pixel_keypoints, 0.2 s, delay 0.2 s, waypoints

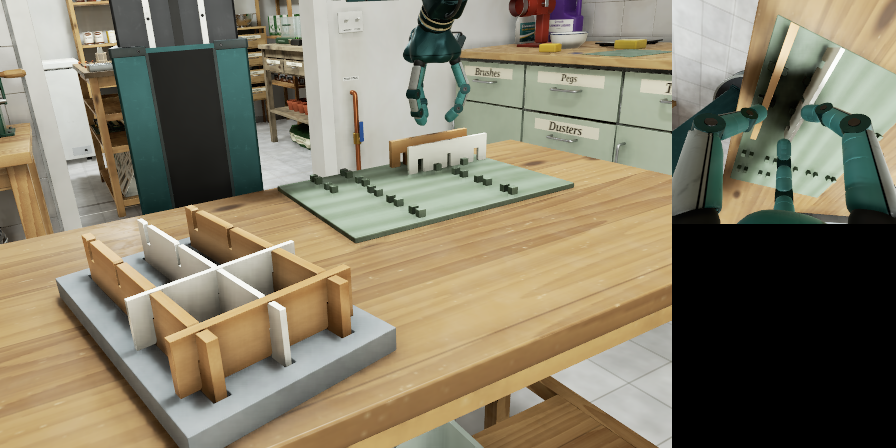R 175 -201 1013, 6 93 36, 31 32 -89, 46, tips 0 -31 153, 27 16 152, -27 16 152. Base. Camera 289, -6 -93 -36

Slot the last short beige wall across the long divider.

R590241533581337529601344534i500500500m500500500 B501500500
